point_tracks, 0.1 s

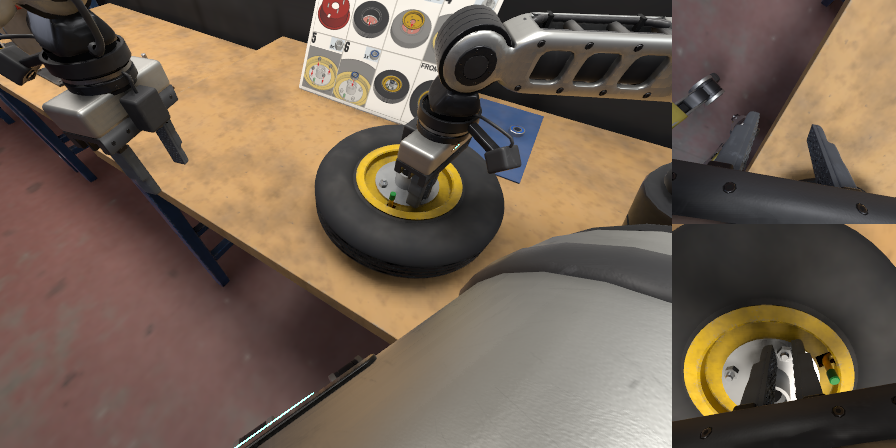R 131 -46 440, 0 59 81, -70 58 -42, 17. L -234 -74 379, 0 59 81, 30 -77 56, 50. Base. Head -32 54. Camera 415, 0 -59 -81
0: (441.2, 128.1, 0.344)
1: (424.7, 187.6, 0.448)
2: (411.2, 200.1, 0.433)
10: (104.1, 79.8, 0.282)
11: (178.9, 152.1, 0.399)
12: (145.4, 186.4, 0.359)
base: (0.000, 0.000, 0.000)
head: (-0.557, 0.943)

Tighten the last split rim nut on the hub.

0: (441.2, 128.1, 0.344)
1: (424.2, 187.3, 0.449)
2: (411.7, 200.3, 0.433)
